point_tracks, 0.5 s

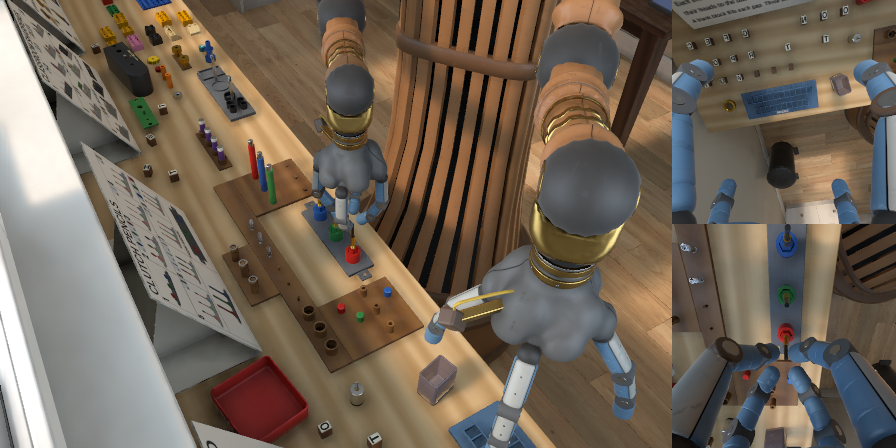R 27 -18 1252, 2 70 71, 96 18 -20, 22, tips 0 -20 178, 20 0 178, 0 21 179, -21 0 179. L 217 165 753, 2 69 72, -89 -31 33, 195, tips 0 110 179, 110 0 179, 0 -110 179, -110 0 179. Camera 1020, -2 -70 -72
0: (349.1, 165.9, 1.167)
1: (338.8, 211.7, 1.257)
2: (360.0, 215.6, 1.248)
3: (0.000, -0.020, 0.178)
4: (0.020, 0.000, 0.178)
5: (0.000, 0.021, 0.179)
6: (-0.021, 0.000, 0.179)
10: (545.6, 303.5, 0.666)
11: (435.5, 332.4, 0.788)
12: (620.6, 404.5, 0.717)
13: (0.000, 0.110, 0.179)
14: (0.110, 0.000, 0.179)
15: (0.000, -0.110, 0.179)
16: (-0.110, 0.000, 0.179)

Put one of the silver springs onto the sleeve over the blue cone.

0: (301.2, 156.5, 1.194)
1: (294.4, 201.8, 1.284)
2: (315.0, 205.6, 1.276)
3: (0.000, -0.021, 0.179)
10: (545.3, 303.4, 0.666)
11: (435.3, 332.5, 0.788)
12: (620.4, 404.5, 0.717)
